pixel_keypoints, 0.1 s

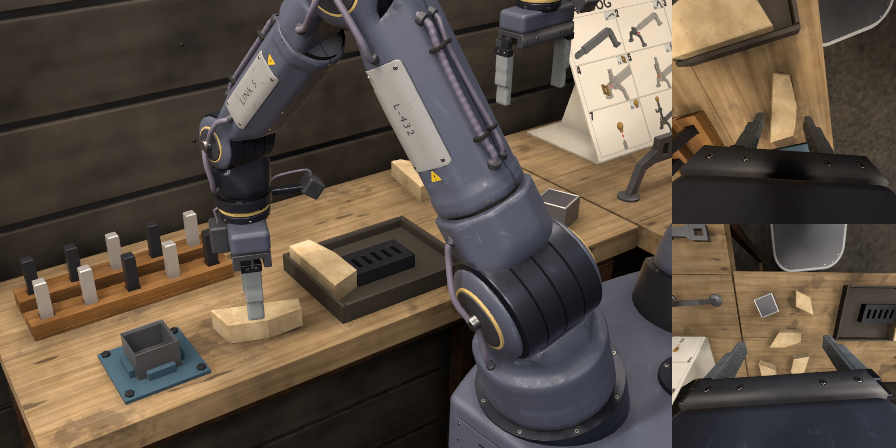R 292 -204 1240, 3 88 47, -80 31 -52, 110. L -108 93 1076, 3 88 47, 20 46 -87, 56. Base. Camera 644, -3 -88 -47

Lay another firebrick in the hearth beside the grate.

L409489503420635503413588502 B500500500
